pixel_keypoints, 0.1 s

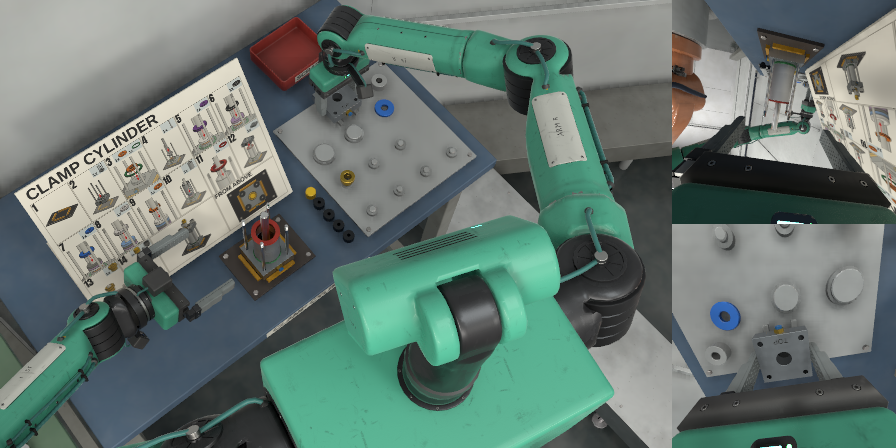R 3 -248 1673, -4 42 91, -78 56 -30, 69. L -217 61 1397, 72 -50 49, -67 -68 29, 110. Base. Camera 1436, 4 -42 -91

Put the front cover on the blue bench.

R503259500516297500485328501 L308612500 B500500500
